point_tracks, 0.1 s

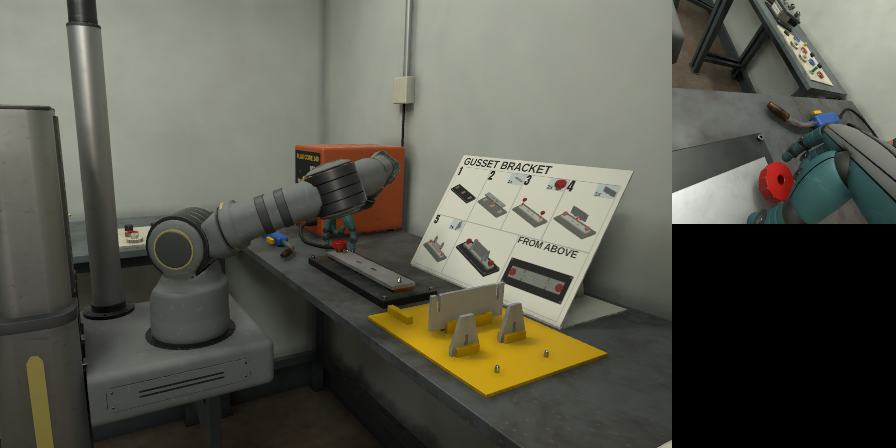R 9 47 1172, -1 98 20, -82 -12 55, 41, tips 13 3 104, 13 77 106, 5 36 63. Base. Camera 336, 1 -98 -21
0: (339.3, 193.5, 1.147)
1: (349.3, 244.4, 1.155)
2: (328.5, 240.8, 1.189)
3: (0.013, 0.003, 0.104)
4: (0.013, 0.077, 0.106)
5: (0.005, 0.036, 0.063)
base: (0.000, 0.000, 0.000)

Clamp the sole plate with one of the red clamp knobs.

0: (339.2, 193.5, 1.148)
1: (348.1, 244.2, 1.157)
2: (329.4, 240.9, 1.187)
3: (0.013, 0.007, 0.104)
4: (0.013, 0.073, 0.106)
5: (0.005, 0.036, 0.062)
